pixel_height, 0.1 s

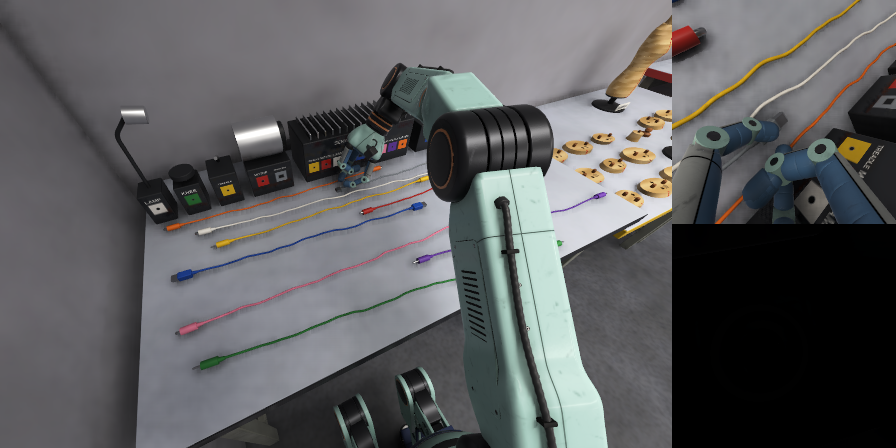R 16 436 544, -51 82 -24, -74 -28 61, 21, tips 0 -14 141, -18 -10 95, -18 10 146. Base. Camera 466, 0 75 67, 100 0 0

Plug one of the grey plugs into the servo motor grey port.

R341180024500500500499t500500499i500500500m500500500
